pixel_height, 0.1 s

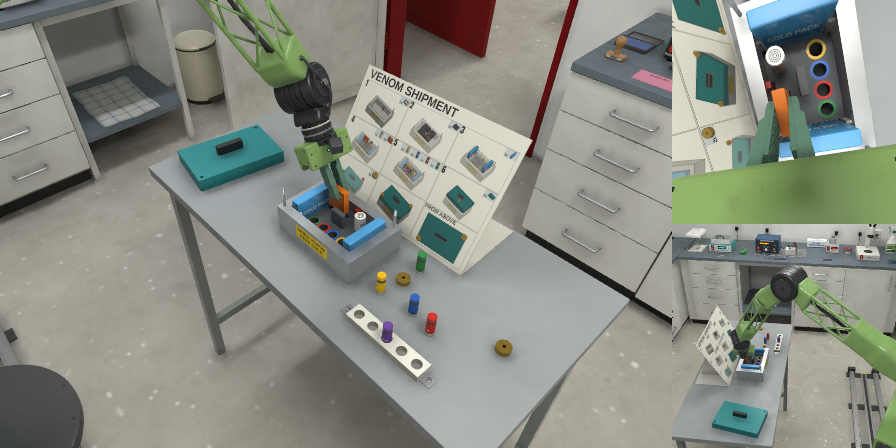R 5 729 861, 31 88 -35, -75 0 -67, 13. Base. Camera 818, -1 68 73, 100 1 0

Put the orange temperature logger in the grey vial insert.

R340198087500500500487 B500500500
